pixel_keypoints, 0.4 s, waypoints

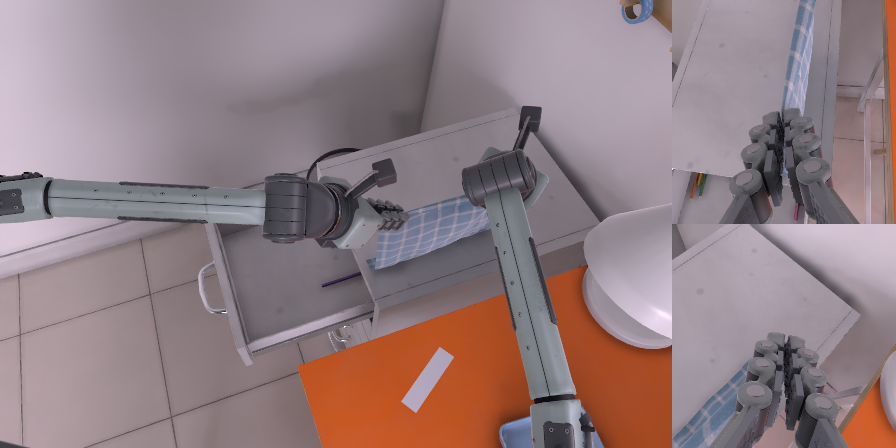R 281 -68 776, 43 -8 90, 79 53 -33, 2. L 86 -12 742, 58 2 82, 60 68 -44, 3. Camera 962, -1 -53 -85

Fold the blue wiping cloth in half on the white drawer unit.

R664383505667385505683397503 L508427498556454501545436504
